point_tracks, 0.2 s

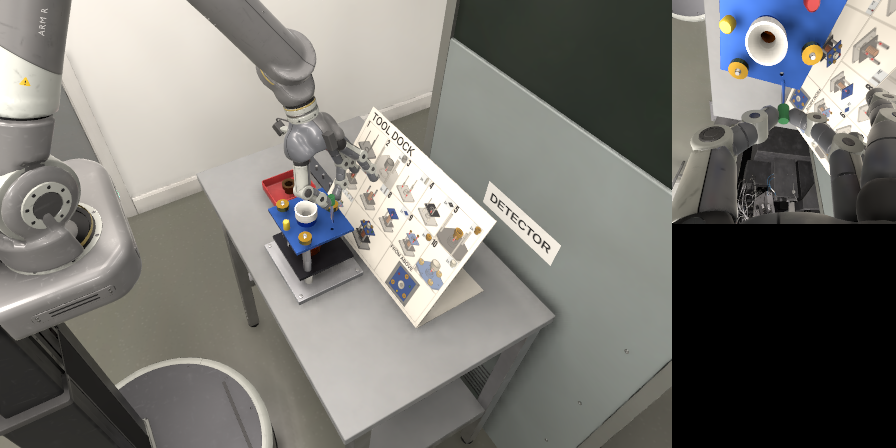R -11 -59 1004, 26 77 58, 70 -57 43, 8, tips 0 -18 175, 30 99 175, 0 14 177, -30 94 176. Base. Camera 1792, -1 -66 -75
0: (311.8, 141.7, 0.934)
1: (324.2, 197.5, 0.998)
2: (334.3, 189.8, 1.010)
3: (0.000, -0.018, 0.175)
4: (0.030, 0.099, 0.175)
5: (0.000, 0.014, 0.177)
6: (-0.030, 0.094, 0.176)
base: (0.000, 0.000, 0.000)

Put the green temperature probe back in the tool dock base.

0: (312.0, 144.9, 0.941)
1: (325.8, 199.1, 1.006)
2: (332.9, 193.7, 1.014)
3: (0.000, -0.002, 0.168)
5: (0.000, -0.011, 0.165)
